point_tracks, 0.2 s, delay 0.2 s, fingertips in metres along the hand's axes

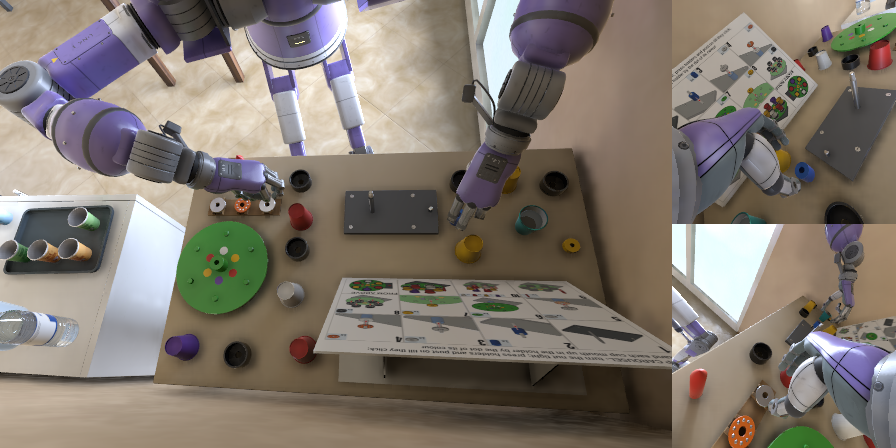R -158 -64 746, 13 37 92, 98 -16 -7, 46, tips 15 16 125, 23 77 125, 6 77 125, -10 40 66. L 239 -37 672, 13 36 92, 47 -84 26, 53, tips 15 -13 124, 24 -81 125, 6 -81 125, -10 -40 67. Camera 721, -13 -37 -92
0: (236.3, 161.3, 0.636)
1: (243.0, 194.6, 0.748)
2: (273.9, 189.2, 0.744)
3 thumb: (0.015, 0.016, 0.125)
4 index: (0.023, 0.077, 0.125)
5 middle: (0.006, 0.077, 0.125)
6 ring: (-0.010, 0.040, 0.066)
10: (479.3, 171.1, 0.561)
11: (471.1, 187.0, 0.681)
12: (456.4, 219.6, 0.662)
13 thumb: (0.015, -0.013, 0.124)
14 index: (0.024, -0.081, 0.125)
15 middle: (0.006, -0.081, 0.125)
16 ring: (-0.010, -0.040, 0.067)

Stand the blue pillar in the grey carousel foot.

0: (236.3, 161.2, 0.635)
1: (243.0, 194.5, 0.748)
2: (273.9, 189.2, 0.743)
3 thumb: (0.015, 0.016, 0.124)
4 index: (0.024, 0.077, 0.125)
10: (478.4, 172.7, 0.567)
11: (470.2, 188.8, 0.687)
12: (455.9, 220.5, 0.668)
13 thumb: (0.015, -0.014, 0.124)
14 index: (0.024, -0.079, 0.125)
15 middle: (0.006, -0.080, 0.125)
